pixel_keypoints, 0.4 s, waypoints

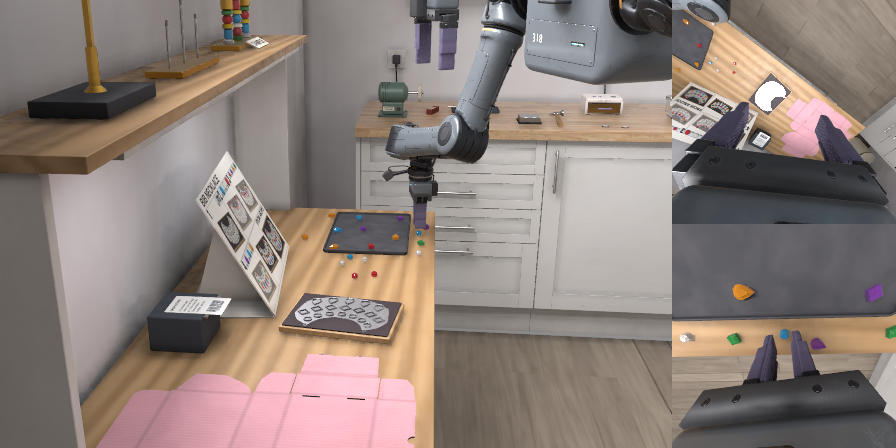R 230 -5 2082, 2 95 32, -4 -32 95, 23. L 183 -306 1411, 1 95 32, 30 31 -90, 94. Base. Camera 709, -1 -95 -32

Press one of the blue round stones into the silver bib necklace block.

R583433500583499500581492500 L599155500 B500500500
